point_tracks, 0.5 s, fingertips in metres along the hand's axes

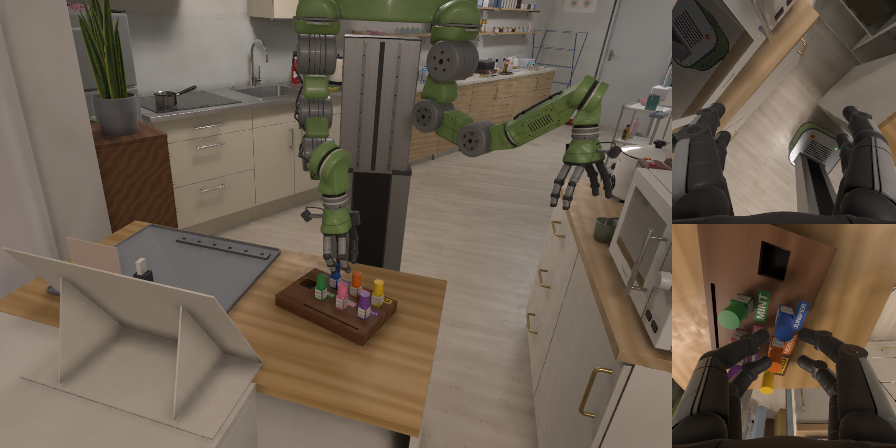R 18 94 1111, 12 92 38, 31 -40 86, 31, tips 18 -24 147, 18 24 147, -18 24 147, -18 -23 147. L 621 -66 1157, 10 95 29, -91 21 -36, 126, tips 18 74 147, 18 -74 147, -18 -74 147, -18 74 147. Base. Camera 672, 4 -90 -43
0: (336.4, 216.2, 1.066)
1: (339.0, 266.9, 1.089)
2: (345.3, 256.9, 1.133)
3 thumb: (0.018, -0.024, 0.147)
4 index: (0.018, 0.024, 0.147)
5 middle: (-0.018, 0.024, 0.147)
6 ring: (-0.018, -0.023, 0.147)
10: (583.2, 149.5, 1.122)
11: (559.4, 202.3, 1.131)
12: (600.8, 191.6, 1.183)
13 thumb: (0.018, 0.074, 0.147)
14 index: (0.018, -0.074, 0.147)
15 middle: (-0.018, -0.074, 0.147)
16 ring: (-0.018, 0.074, 0.147)
base: (0.000, 0.000, 0.000)

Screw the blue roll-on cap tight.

0: (336.3, 217.1, 1.062)
1: (347.7, 262.5, 1.110)
2: (333.4, 254.3, 1.143)
3 thumb: (0.018, -0.023, 0.147)
10: (583.2, 149.5, 1.122)
11: (559.5, 202.3, 1.131)
12: (600.8, 191.6, 1.183)
